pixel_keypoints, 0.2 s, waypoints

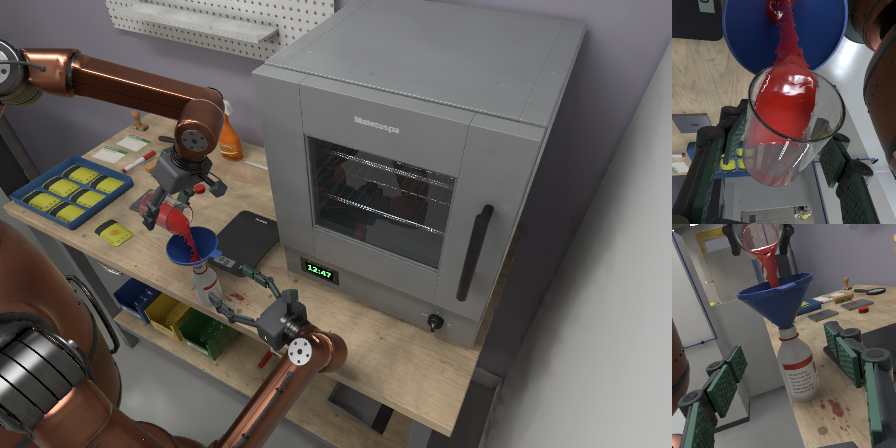R -229 138 994, -78 -42 47, 63 -56 55, 86. L -378 -22 987, -49 57 66, -54 40 -74, 66. Camera 933, -3 -72 -70

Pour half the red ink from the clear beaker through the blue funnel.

R435632500378614500414569500 L343432500315493503343474496
